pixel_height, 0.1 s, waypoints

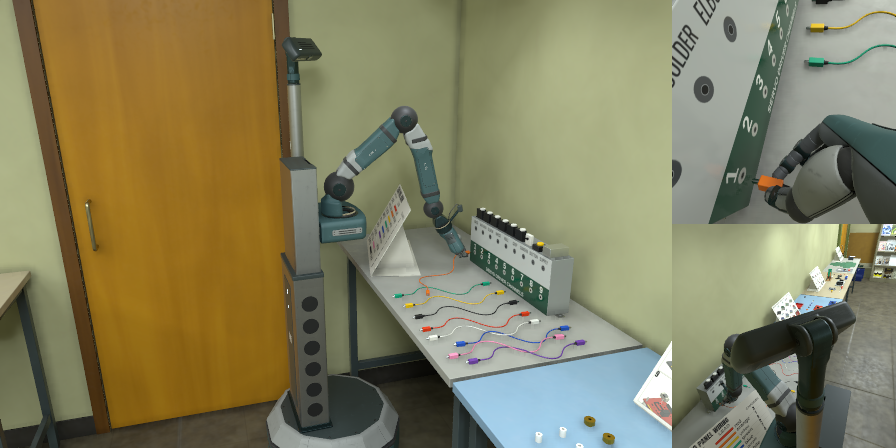R 487 755 2004, 52 62 59, 12 63 -77, 0, tips 15 36 123, 17 58 124, 7 46 62. Base. Camera 812, -1 30 95, 100 3 0

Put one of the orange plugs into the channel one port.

R465251057500500500499t503514495i502485494m500500500 B500500499
